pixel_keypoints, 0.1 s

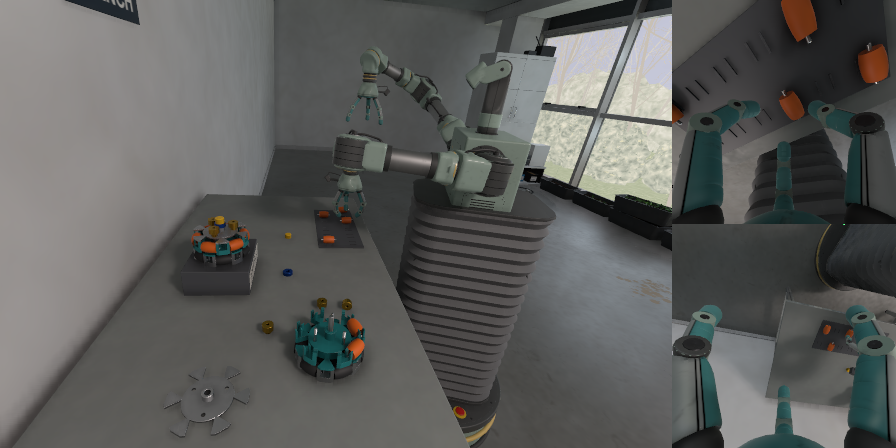R 130 -463 1418, -7 91 41, -20 39 -90, 142, tips 0 -82 147, 71 41 147, -71 41 147. L 44 -47 1222, -7 91 41, -11 -42 90, 62, tips 0 40 146, 34 -20 146, -33 -19 146. Base. Camera 513, 7 -91 -41

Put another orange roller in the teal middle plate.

R531299500 L513437502509475505512489497t500500500i500500500m501501500 B500500500
